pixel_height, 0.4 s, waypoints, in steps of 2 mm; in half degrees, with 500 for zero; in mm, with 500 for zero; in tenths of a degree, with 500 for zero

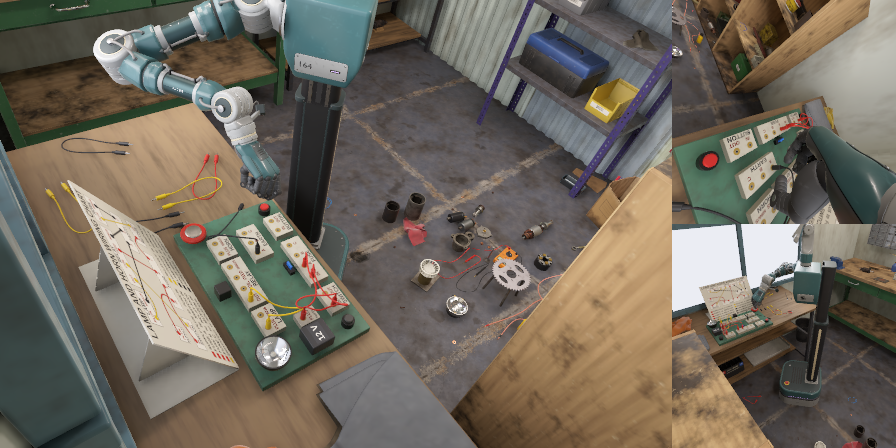R -73 861 840, -17 95 -25, 88 4 -47, 9, tips 18 30 107, 18 64 108, 6 43 74, -10 40 66, -21 39 60. Base. Camera 1791, 10 74 67, 99 -14 0

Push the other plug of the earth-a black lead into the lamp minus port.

R239181464523478486499t499499500i500501500m500500500r500500499l500500500
